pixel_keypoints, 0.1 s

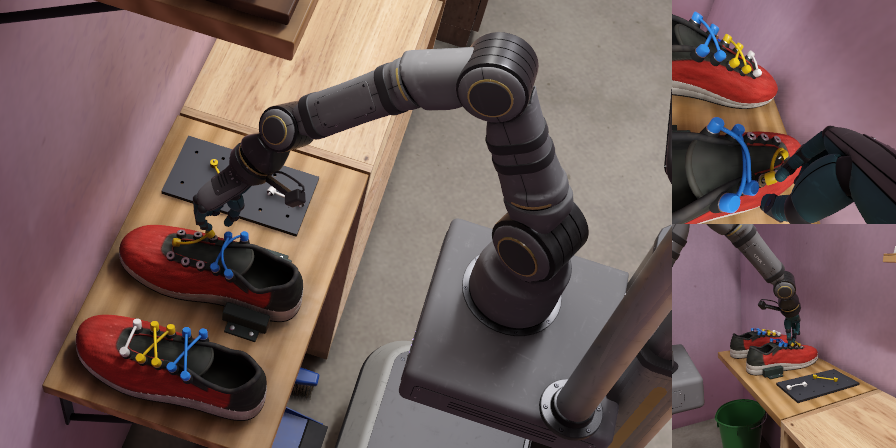R -174 -1 1664, -6 52 85, -95 22 -21, 8, tips 12 26 104, 12 55 105, 5 37 62. Base. Camera 1515, 11 -54 -84

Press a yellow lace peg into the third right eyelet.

R383436504394500504379507504t500500500i501495500m500500500 B500500500
